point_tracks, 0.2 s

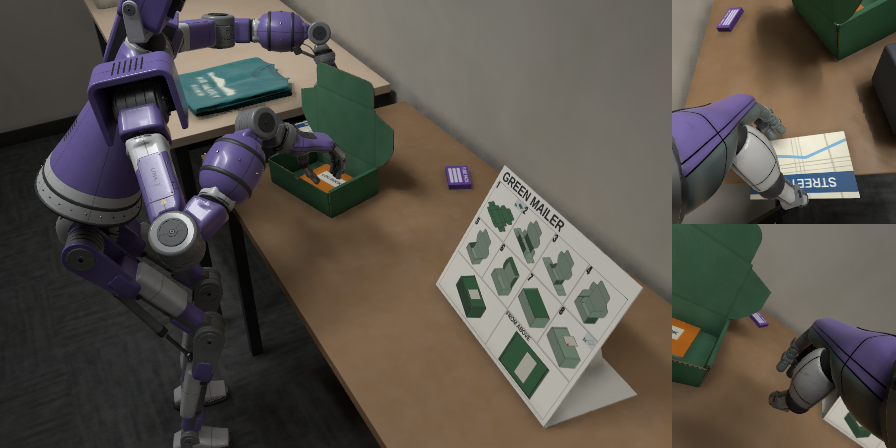R -26 -112 1645, 26 74 62, 87 -45 18, 28, tips 15 26 125, 21 68 125, 4 68 125, -12 68 122. L -34 -348 2219, -24 72 65, -69 -60 41, 78, tips 15 0 124, 21 -93 125, 4 -93 125, -12 -94 122. Base. Camera 1818, -7 -82 -57
0: (308.4, 128.8, 1.571)
1: (314.2, 177.7, 1.641)
2: (332.9, 168.3, 1.649)
3: (0.015, 0.026, 0.125)
4: (0.021, 0.068, 0.125)
5: (0.004, 0.068, 0.125)
6: (-0.012, 0.068, 0.122)
10: (333.0, 73.5, 2.141)
11: (312.6, 98.8, 2.239)
12: (334.7, 116.2, 2.199)
13: (0.015, 0.000, 0.124)
14: (0.021, -0.093, 0.125)
15: (0.004, -0.093, 0.125)
16: (-0.012, -0.094, 0.122)
base: (0.000, 0.000, 0.000)

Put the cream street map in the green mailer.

0: (308.4, 128.8, 1.571)
1: (314.1, 177.7, 1.641)
2: (332.9, 168.2, 1.649)
5: (0.004, 0.069, 0.126)
10: (335.4, 72.7, 2.149)
11: (310.6, 98.9, 2.234)
12: (335.4, 115.6, 2.205)
13: (0.015, -0.001, 0.124)
15: (0.004, -0.092, 0.125)
